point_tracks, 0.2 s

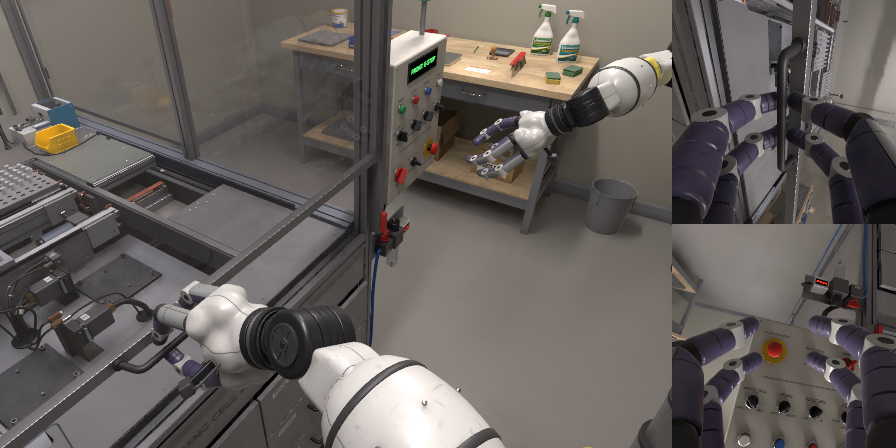R 462 -216 1546, -62 29 73, -40 69 -61, 68, tips 29 -47 234, 29 47 235, -29 47 234, -29 -47 235. L -268 191 840, -70 14 70, -44 -86 -27, 4, tips 29 16 234, 29 -14 233, -29 -14 233, -29 16 235. Camera 1774, -2 -81 -58
0: (514.4, 139.6, 1.459)
1: (483.6, 146.9, 1.573)
2: (477.7, 163.6, 1.520)
3: (0.029, -0.047, 0.234)
4: (0.029, 0.047, 0.235)
5: (-0.029, 0.047, 0.234)
6: (-0.029, -0.047, 0.235)
10: (216.9, 335.1, 0.756)
11: (176.0, 327.9, 0.837)
12: (183.3, 339.0, 0.843)
13: (0.029, 0.016, 0.234)
14: (0.029, -0.014, 0.233)
15: (-0.029, -0.014, 0.233)
16: (-0.029, 0.016, 0.235)

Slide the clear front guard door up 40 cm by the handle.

0: (514.7, 139.4, 1.459)
1: (483.9, 146.7, 1.573)
2: (478.0, 163.4, 1.519)
4: (0.029, 0.047, 0.234)
10: (210.9, 306.6, 0.719)
11: (169.0, 303.0, 0.800)
12: (175.4, 312.8, 0.805)
14: (0.029, -0.001, 0.227)
15: (-0.029, 0.001, 0.228)
